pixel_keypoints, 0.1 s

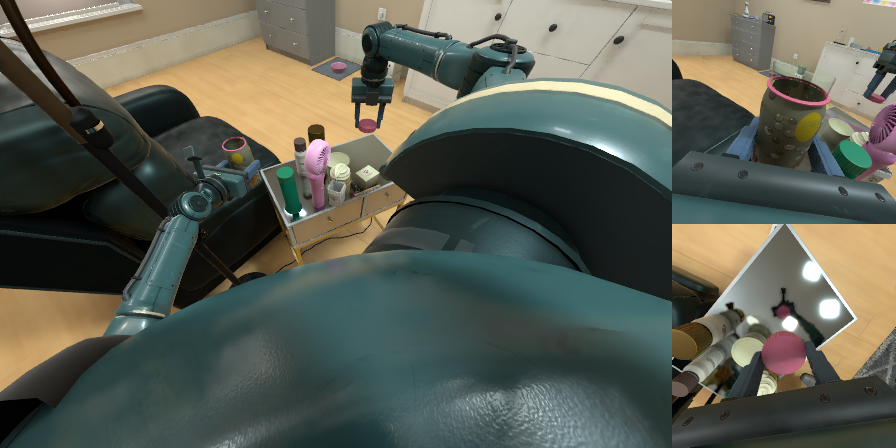R 99 -315 699, 0 57 82, 100 4 -3, 55. L -245 -162 599, 21 -64 74, 98 18 -12, 59. Camera 571, 0 -56 -83

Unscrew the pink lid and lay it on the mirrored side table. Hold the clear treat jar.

R548303553532359548552361545 L381443500420410501396405499
